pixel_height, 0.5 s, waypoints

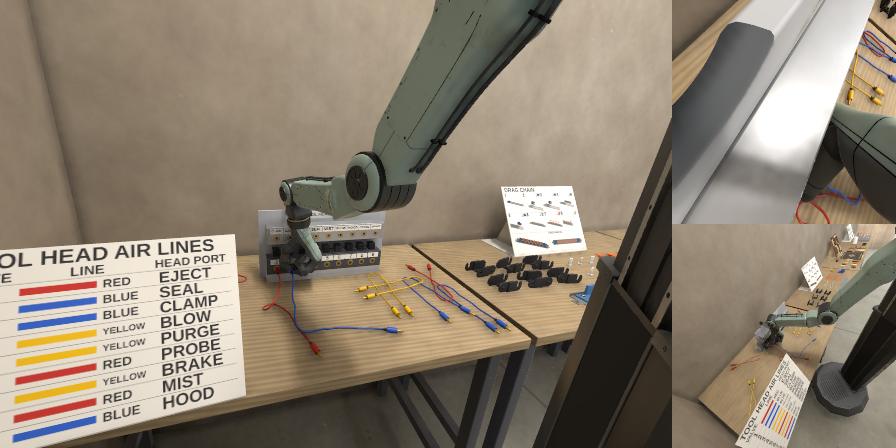R -112 444 814, -50 86 -8, 84 50 19, 0, tips 22 43 129, 25 68 131, 8 54 76, -14 51 67. Base. Camera 491, 2 32 95, 100 -6 0

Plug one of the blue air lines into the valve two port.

R288270047500499500500t504519490i504480487m500500500r500500501 B500500500
